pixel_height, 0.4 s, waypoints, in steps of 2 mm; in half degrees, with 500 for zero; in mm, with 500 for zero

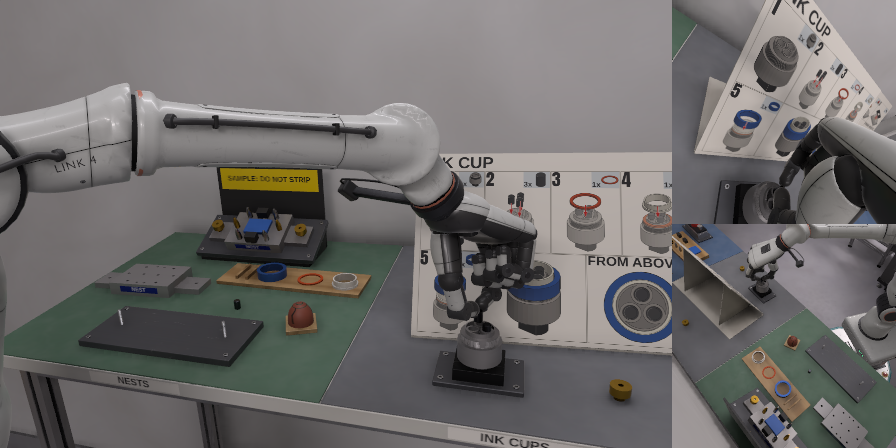R 178 380 683, 12 98 -13, 75 0 67, 0, tips 25 51 155, 26 77 157, 9 64 88, -15 61 79, -32 60 72. Camera 1350, -2 33 94, 100 6 0

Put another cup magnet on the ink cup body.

R483316483500499500501t501507497i501493496m500499501r500500501l500500500
